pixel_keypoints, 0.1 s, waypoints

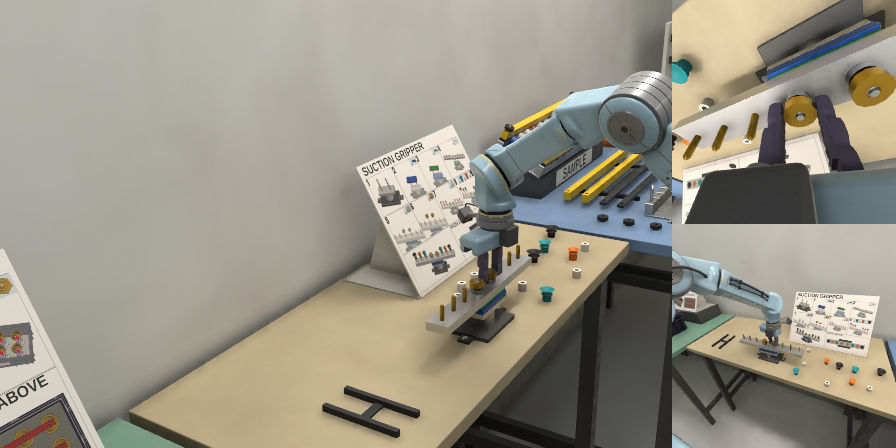R 301 86 1515, 5 94 34, -75 26 -60, 27. Base. Camera 715, -5 -94 -34

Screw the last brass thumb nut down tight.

R657477499660564494652568504 B500500500
